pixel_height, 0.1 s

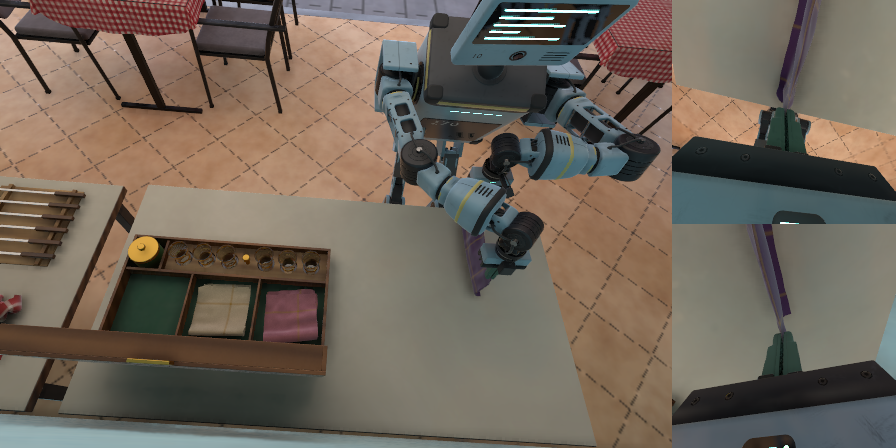R 485 890 370, 6 99 -11, 100 -7 -6, 2. L 503 888 623, 6 100 -5, -100 6 6, 2. Base. Camera 1022, 5 86 50, 100 -6 0

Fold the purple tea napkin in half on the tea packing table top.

R483274121499500497498 L472199124500500497498 B500500500
